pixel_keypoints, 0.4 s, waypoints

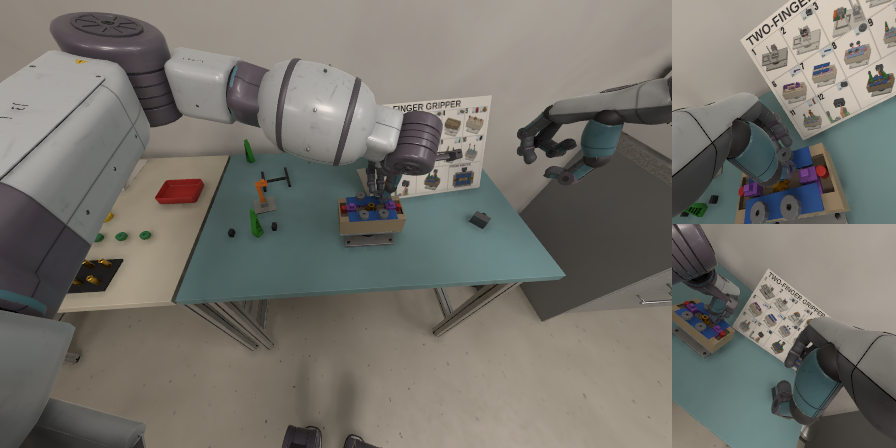R 382 -103 423, 0 63 78, -26 -75 61, 13, tips 24 34 133, 26 82 135, 9 54 93. L 123 -90 630, 0 62 79, 26 76 -59, 23, tips 22 -36 153, 33 -80 155, 9 -79 155. Base. Head 11 51. Camera 562, 0 -63 -77

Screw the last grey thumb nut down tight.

R755317502708426496692408504t500500500i499501500m500500500 L549396500541455509541446491t501485496i499508498m500508497 B500499500 E499499
